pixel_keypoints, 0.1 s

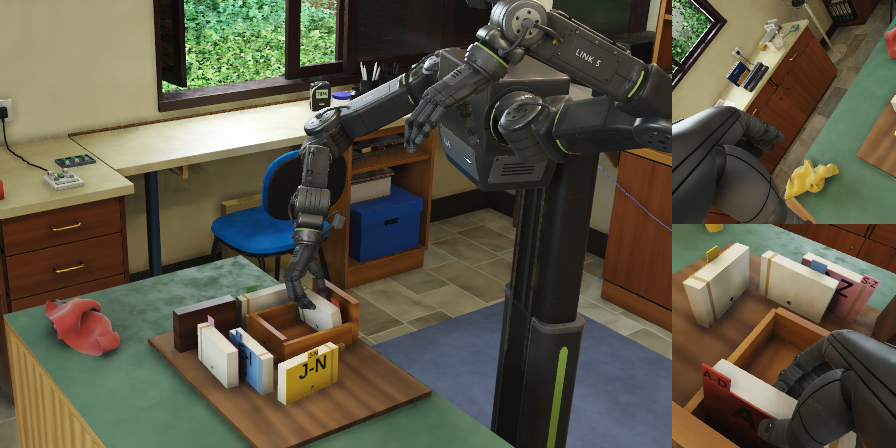R -41 156 1882, 41 90 16, -73 43 -53, 19, tips 12 21 104, 17 52 105, 3 52 105, -10 51 102, -24 49 92. L 155 -121 1365, -3 92 39, 97 -7 24, 81, tips 13 10 103, 18 -89 104, 3 -90 105, -11 -90 102, -24 -88 86. Base. Camera 1835, 3 -92 -38

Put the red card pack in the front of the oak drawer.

R453535500486606501470622499t500499500i500501500m500501500r500501500l500501500 L610255500 B500500500
